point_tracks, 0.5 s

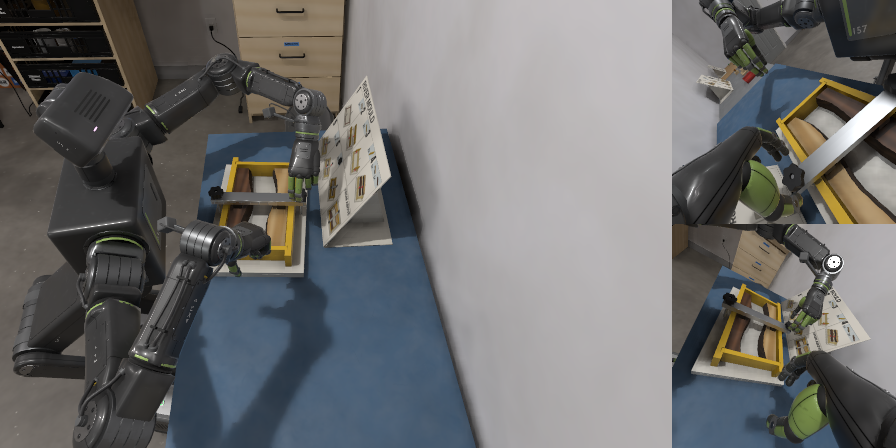R -193 77 915, -4 64 77, 40 -70 60, 49, tips 15 15 125, 24 79 125, 7 79 125, -10 40 66, -21 39 59. L -99 -95 1139, -4 64 77, 12 -76 64, 54, tips 15 -12 124, 23 -81 125, 6 -81 125, -10 -40 66, -22 -39 60. Base. Camera 946, 4 -64 -77
0: (237.3, 223.5, 0.823)
1: (236.3, 271.4, 0.895)
2: (253.1, 247.4, 0.936)
3: (0.015, 0.015, 0.125)
4: (0.024, 0.079, 0.125)
5: (0.007, 0.079, 0.125)
6: (-0.010, 0.040, 0.066)
7: (-0.021, 0.039, 0.059)
10: (296.5, 152.6, 1.046)
11: (300.2, 177.4, 1.162)
12: (295.5, 197.2, 1.115)
13: (0.015, -0.012, 0.124)
14: (0.023, -0.081, 0.125)
15: (0.006, -0.081, 0.125)
16: (-0.010, -0.040, 0.066)
17: (-0.022, -0.039, 0.060)
base: (0.000, 0.000, 0.000)

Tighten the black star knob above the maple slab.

0: (237.1, 223.2, 0.823)
1: (236.2, 271.2, 0.895)
2: (253.0, 247.2, 0.936)
4: (0.023, 0.079, 0.125)
5: (0.007, 0.078, 0.125)
7: (-0.021, 0.039, 0.060)
10: (296.7, 156.6, 1.057)
11: (300.5, 180.8, 1.173)
12: (295.7, 200.5, 1.126)
14: (0.024, -0.081, 0.125)
16: (-0.010, -0.040, 0.065)
17: (-0.021, -0.039, 0.059)
